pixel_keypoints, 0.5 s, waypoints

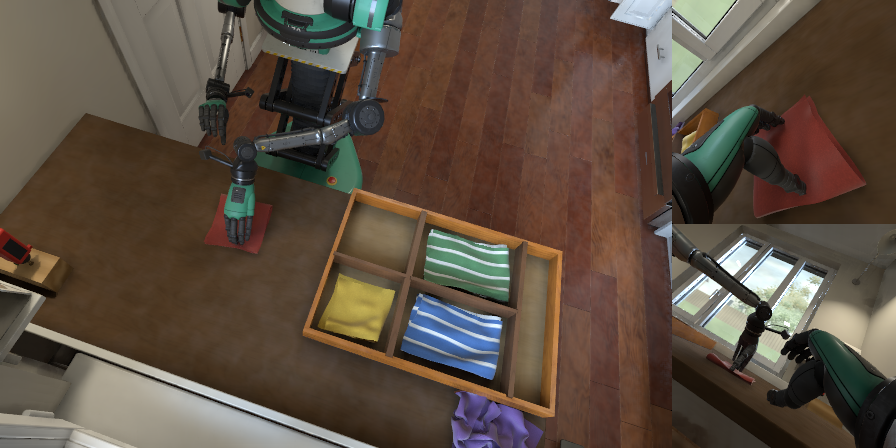R -339 -260 1206, 9 99 -10, 12 -11 -99, 61, tips 15 9 125, 21 84 125, 4 85 126, -13 85 122, -28 87 109. L -273 -7 1139, -7 48 87, 16 -86 49, 96, tips 15 12 123, 21 -101 126, 4 -106 125, -13 -106 122, -28 -101 104. Base. Camera 1764, 7 -47 -88

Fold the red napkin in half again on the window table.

R383310500387373496383362504t500500500m500500500r500500500l500500499 L396462504t501500500i501493498m500500500r500500500l499497498 B500500500
